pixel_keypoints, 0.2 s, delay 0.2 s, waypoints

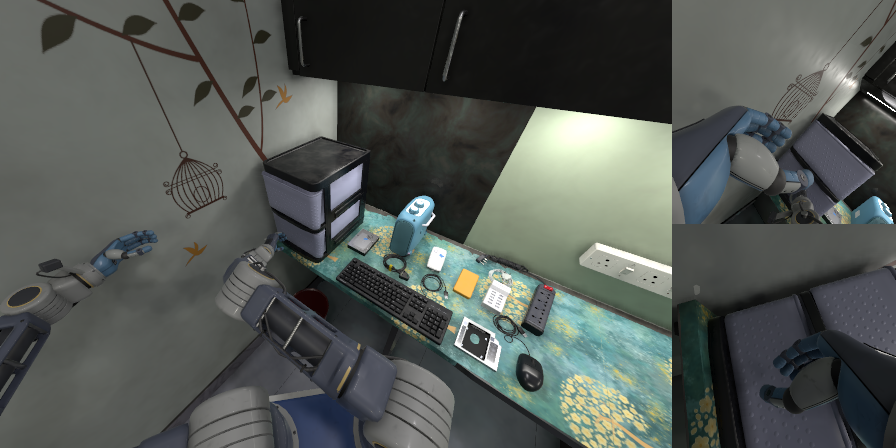R -240 88 983, 39 24 89, -11 -95 30, 23, tips 13 22 104, 17 58 105, 3 58 105, -11 61 102. L -503 47 599, 90 -28 34, 44 58 -68, 44, tips 12 -11 104, 18 -68 106, 3 -68 105, -11 -68 102. Camera 820, 0 -76 -65

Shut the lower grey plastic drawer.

R416513403435540403436516421t500487500i500512500m500512500r501509500 L256547498311537495314513504t500500500i500500500m500500500r500499500
